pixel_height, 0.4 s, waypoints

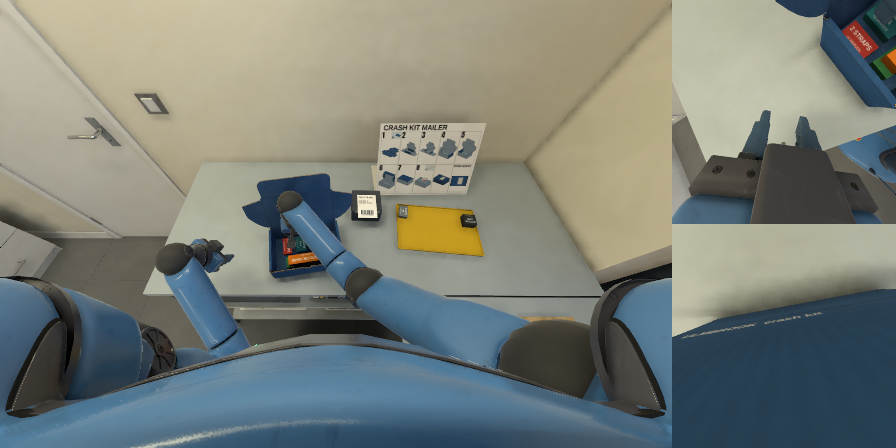R -138 748 403, -2 100 2, 99 1 17, 46. L -370 678 308, 0 89 46, 77 30 -57, 38. Base. Head 0 58. Camera 808, 0 85 53, 100 0 0

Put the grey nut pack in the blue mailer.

R305230124514500511500 L223253130500500499500 B499500500 E503499
